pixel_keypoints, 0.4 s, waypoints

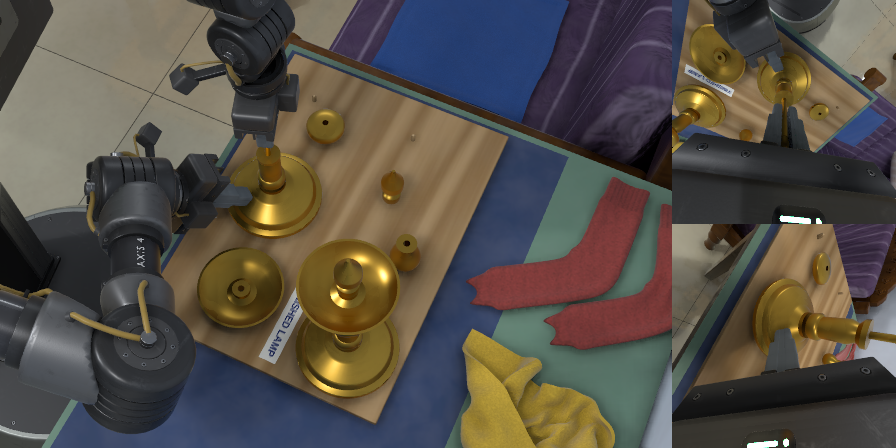R -131 -38 1309, 64 0 77, 61 -61 -50, 0. L -88 -114 1202, 1 44 90, 11 -89 44, 8. Camera 1983, -1 -45 -90

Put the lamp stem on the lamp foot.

R338456503400467504408453504 L423282500432343503427386497
